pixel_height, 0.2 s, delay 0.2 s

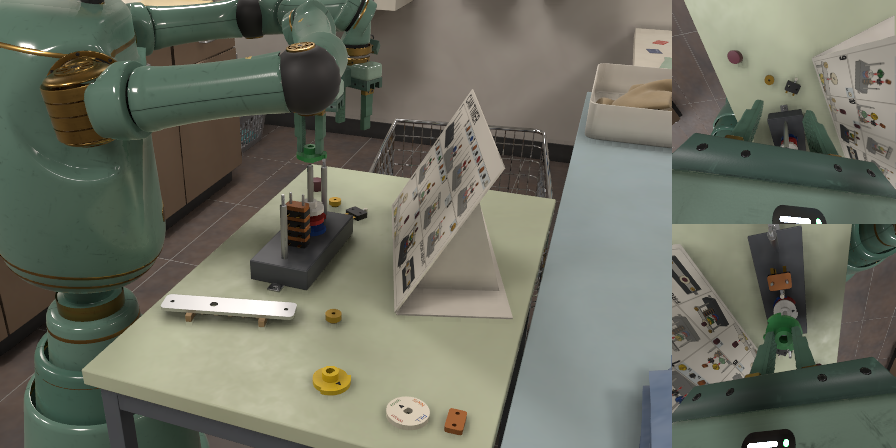R -44 451 1237, 0 100 0, -96 0 28, 23. L 36 461 1415, 0 100 0, 73 0 -68, 56. Base. Camera 662, 0 44 90, 100 0 0

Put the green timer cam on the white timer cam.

R309150200500498500489 L352119201 B500500500
